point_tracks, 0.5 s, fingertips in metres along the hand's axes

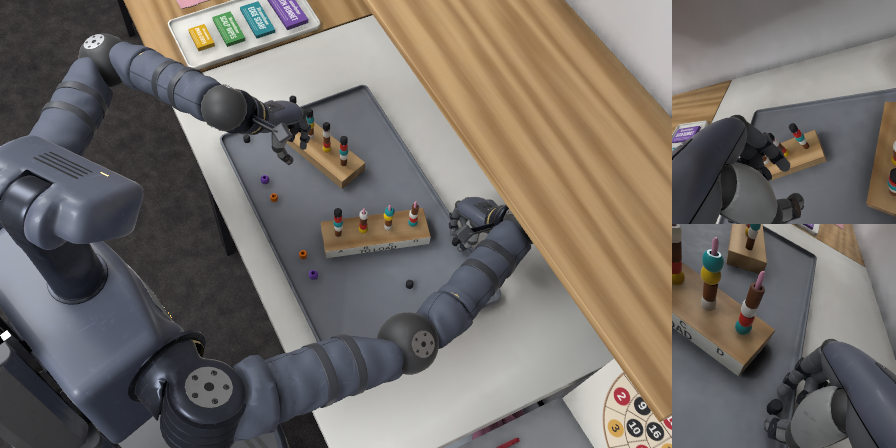R 243 28 1479, -18 56 81, -32 -81 50, 11, tips 15 29 125, 15 65 126, 6 44 74, -10 40 66, -22 39 59. L -74 -136 1377, 16 60 79, -59 69 -41, 14, tips 15 -26 124, 15 -68 126, 7 -43 74, -10 -40 66, -22 -39 59. Camera 1301, -1 -52 -85
0: (476.9, 201.5, 1.382)
1: (460.1, 243.3, 1.471)
2: (453.9, 230.6, 1.486)
3 thumb: (0.015, 0.029, 0.125)
4 index: (0.015, 0.065, 0.126)
5 middle: (0.006, 0.044, 0.074)
6 ring: (-0.010, 0.040, 0.066)
7 little: (-0.022, 0.039, 0.059)
10: (280.8, 102.9, 1.283)
11: (289.1, 155.9, 1.371)
12: (300.4, 143.8, 1.384)
13 thumb: (0.015, -0.026, 0.124)
14 index: (0.015, -0.068, 0.126)
15 middle: (0.007, -0.043, 0.074)
16 ring: (-0.010, -0.040, 0.066)
17 little: (-0.022, -0.039, 0.059)

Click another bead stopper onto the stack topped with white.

0: (476.5, 202.5, 1.385)
1: (458.7, 241.9, 1.477)
2: (454.7, 233.7, 1.487)
3 thumb: (0.015, 0.037, 0.125)
4 index: (0.017, 0.056, 0.126)
5 middle: (0.006, 0.044, 0.073)
6 ring: (-0.010, 0.040, 0.065)
7 little: (-0.021, 0.040, 0.059)
10: (280.7, 102.9, 1.283)
11: (289.1, 155.8, 1.370)
12: (300.3, 143.9, 1.384)
14 index: (0.015, -0.067, 0.126)
15 middle: (0.006, -0.043, 0.073)
16 ring: (-0.010, -0.040, 0.065)
17 little: (-0.021, -0.039, 0.059)
